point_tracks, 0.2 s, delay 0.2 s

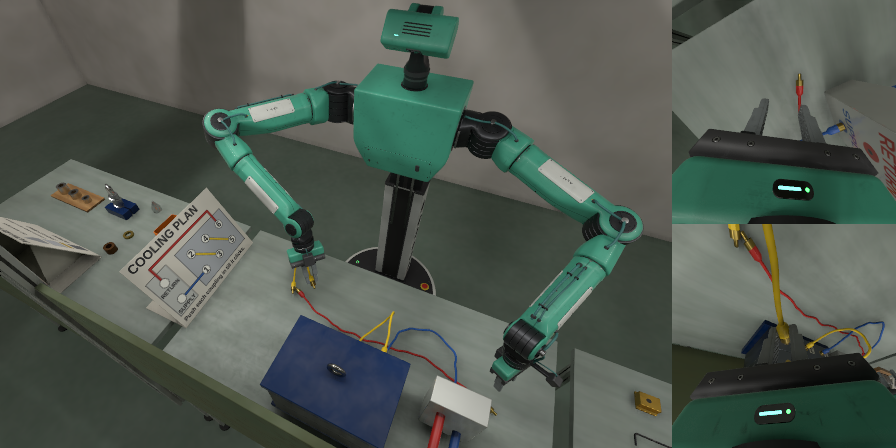R -81 180 1132, 15 87 47, 94 -27 21, 16. L 472 438 954, 9 77 63, -87 37 -32, 45. Base. Camera 1138, -2 -67 -74
0: (303.5, 246.9, 1.076)
1: (305.2, 279.0, 1.128)
2: (315.7, 275.7, 1.136)
10: (514.5, 357.5, 0.878)
11: (495.9, 386.1, 0.943)
12: (512.4, 374.1, 0.964)
base: (0.000, 0.000, 0.000)

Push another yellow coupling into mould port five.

0: (328.4, 274.5, 1.099)
1: (327.7, 304.1, 1.153)
2: (333.6, 303.6, 1.154)
10: (514.6, 357.7, 0.879)
11: (496.0, 386.2, 0.944)
12: (512.5, 374.2, 0.965)
